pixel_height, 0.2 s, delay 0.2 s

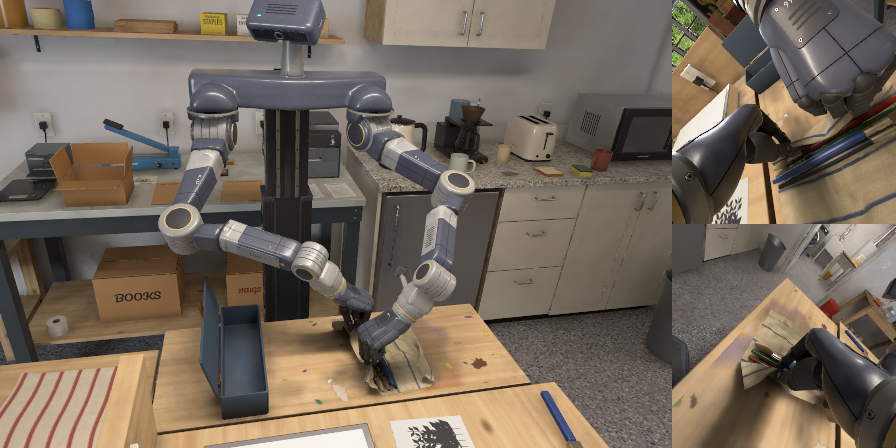R 79 729 933, 2 100 1, 96 -3 27, 0, tips 15 39 125, 18 53 126, 7 45 63, -10 43 56, -22 41 51. L 113 731 816, -2 100 -1, 96 2 27, 0, tips 15 -42 126, 17 -54 126, 6 -45 63, -10 -43 56, -22 -42 51. Base. Camera 777, 2 44 90, 100 -5 0

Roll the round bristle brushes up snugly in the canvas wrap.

R364323047495500516501t501516495i501486495m500500500r500500500l500500500 L381358044497500511500t501484495i502516494m500500500r500500500l500500500 B500500500
